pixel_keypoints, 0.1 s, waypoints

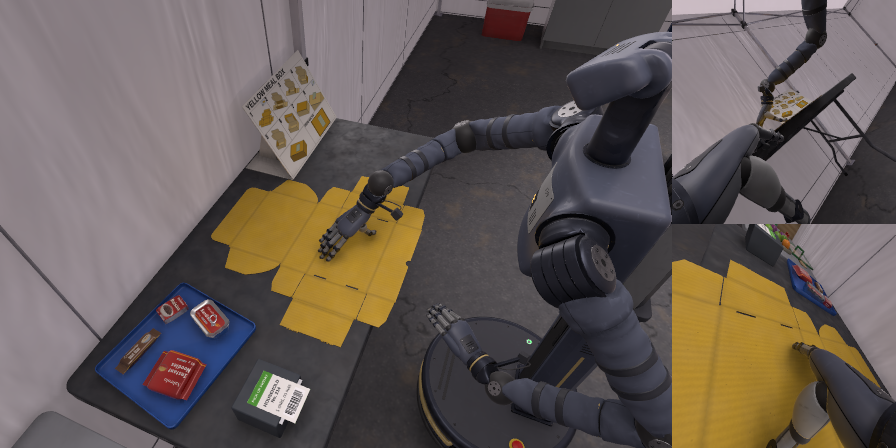R 47 70 1296, 0 68 73, -84 41 -37, 96, tips 13 -37 106, 25 136 106, 3 144 110, -16 138 105, -31 125 83. L 297 279 1165, -30 2 95, 35 93 9, 96, tips 15 12 123, 21 -106 124, 4 -106 125, -13 -107 122, -28 -104 102. Base. Camera 1759, -3 -68 -73

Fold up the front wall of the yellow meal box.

R526498495540527495509551495t502501500i500499500m502493504r500500500l500500500 L634666500t500500500i500500500m500500500 B500500500
